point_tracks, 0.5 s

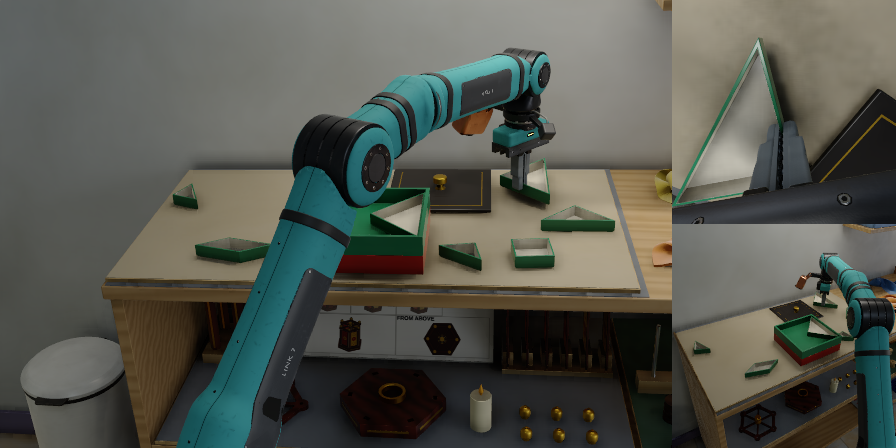R 362 -82 1750, 6 90 44, -81 30 -51, 2. Camera 1556, -6 -90 -43
0: (520.3, 123.6, 1.697)
1: (522.6, 179.6, 1.755)
2: (514.7, 182.8, 1.744)

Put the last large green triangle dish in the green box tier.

0: (511.0, 85.0, 1.648)
1: (513.6, 144.2, 1.705)
2: (505.4, 146.7, 1.697)
